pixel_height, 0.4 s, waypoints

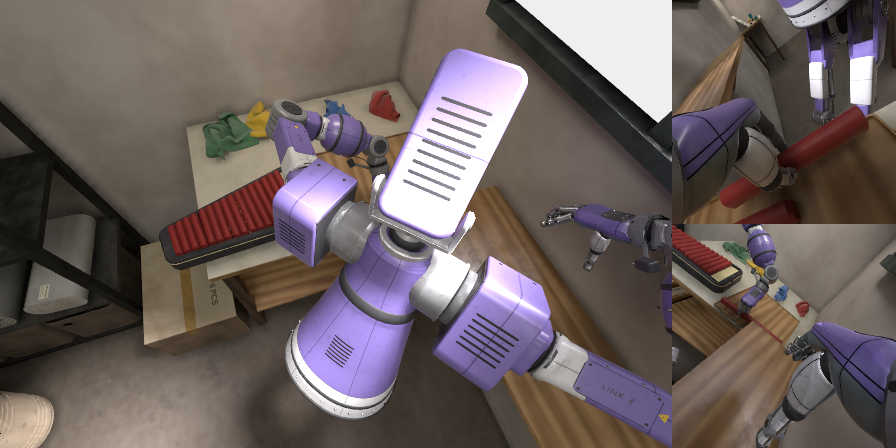R 500 634 325, 0 100 0, -43 0 90, 96, tips 15 -12 123, 21 106 124, 4 106 125, -13 107 122. L 154 947 610, 3 100 -6, -38 6 92, 10, tips 15 -29 124, 15 -65 125, 7 -44 64, -10 -41 56. Base. Camera 1006, 0 86 51, 100 0 0

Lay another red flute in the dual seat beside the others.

R566242372 L380200110500500500490t501491498i501508498m500499499r500498499 B500500500
